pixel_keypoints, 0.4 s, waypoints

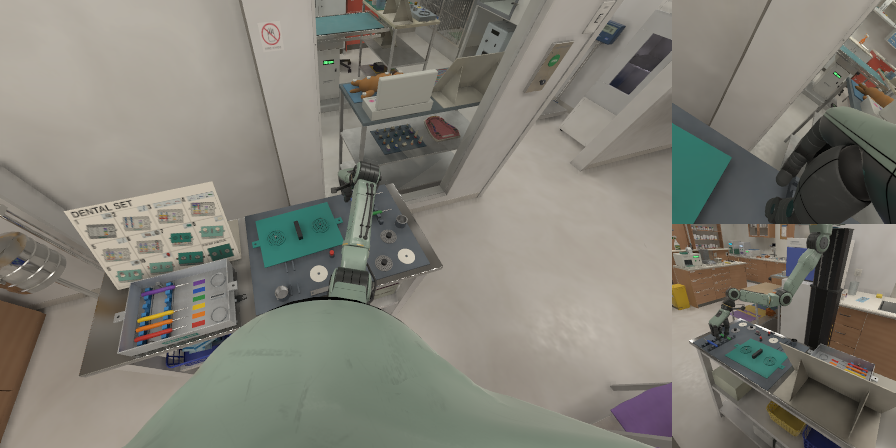R 37 -115 994, -2 56 83, -25 -81 54, 6, tips 19 39 149, 21 75 150, 8 53 90, -13 49 80. Base. Camera 1699, 0 -57 -82

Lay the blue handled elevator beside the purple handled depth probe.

R529414538527451531524441537t500500500i501499500m500500500r500500499
